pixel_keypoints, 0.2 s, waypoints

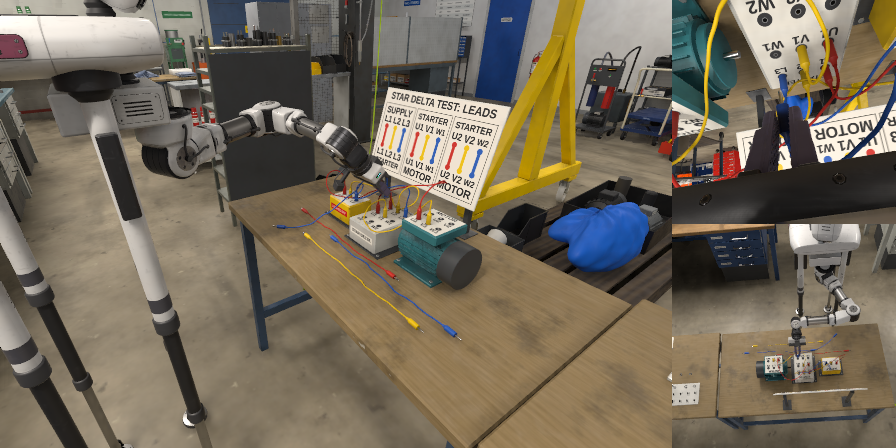R 141 -99 1065, 56 48 67, -56 -38 74, 11. Base. Camera 610, -1 -88 -47

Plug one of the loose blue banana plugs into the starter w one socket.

R533415516555451519550448510 B500500500
